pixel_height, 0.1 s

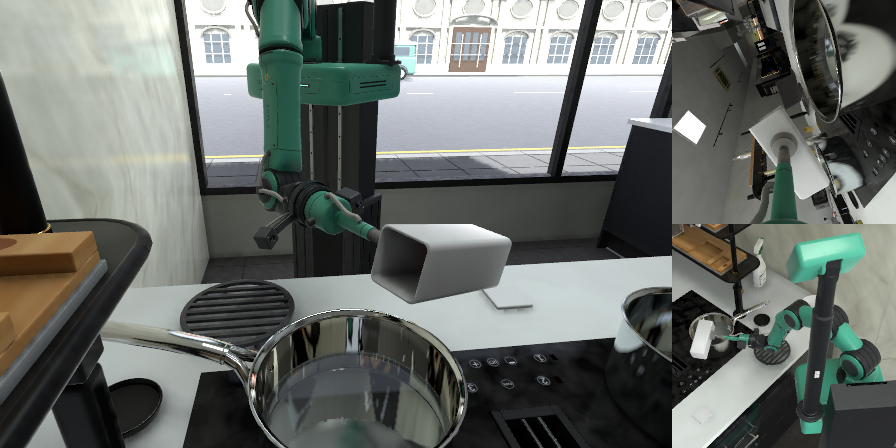R 83 210 404, 61 0 -79, 20 97 15, 0. Camera 400, 0 40 92, 100 -1 0

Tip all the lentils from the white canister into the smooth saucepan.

R403260179512500486500
